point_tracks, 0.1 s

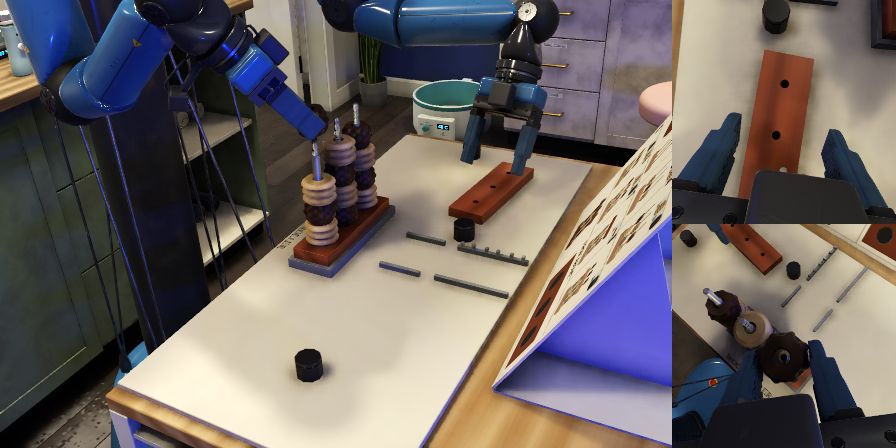R -39 -132 906, 64 54 54, 33 45 -83, 43. L 242 -97 1115, -26 96 8, -79 -26 55, 74. Base. Camera 559, -7 -86 -50
0: (235.0, 54.3, 0.841)
1: (296.6, 110.1, 0.932)
2: (311.2, 126.4, 0.880)
10: (513.6, 84.5, 1.106)
11: (464.6, 154.0, 1.141)
12: (519.9, 166.9, 1.089)
base: (0.000, 0.000, 0.000)

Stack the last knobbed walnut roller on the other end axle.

0: (236.2, 57.8, 0.844)
1: (298.7, 114.2, 0.931)
2: (311.0, 128.1, 0.887)
10: (513.6, 84.5, 1.106)
11: (464.6, 153.9, 1.141)
12: (519.9, 166.9, 1.089)
